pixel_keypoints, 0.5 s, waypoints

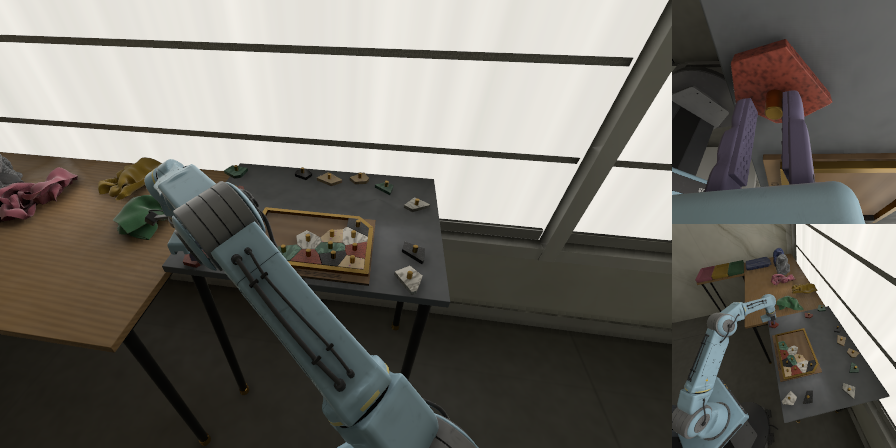R -349 61 824, 0 77 64, -4 -64 77, 21. Base. Head -27 40. Camera 1446, 0 -77 -64

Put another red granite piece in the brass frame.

R348479501360542508362531495 B500500500
